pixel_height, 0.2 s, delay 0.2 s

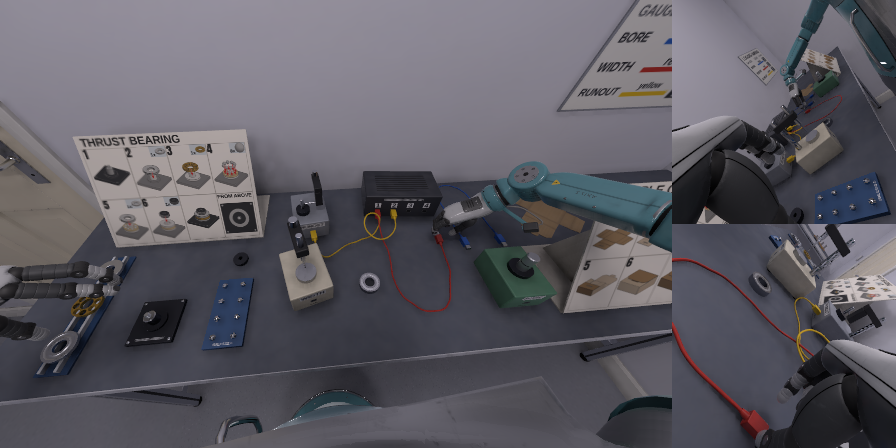R 307 492 402, -4 98 17, -100 -4 -1, 20, tips 15 23 125, 16 71 125, 6 44 74. L -373 320 118, 30 94 17, -82 34 -45, 96, tips 15 12 123, 21 -106 124, 4 -106 125. Base. Camera 539, 0 75 66, 100 0 0

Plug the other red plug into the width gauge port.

R440238018500500500499t500500500i500500500m500499500 L073309219
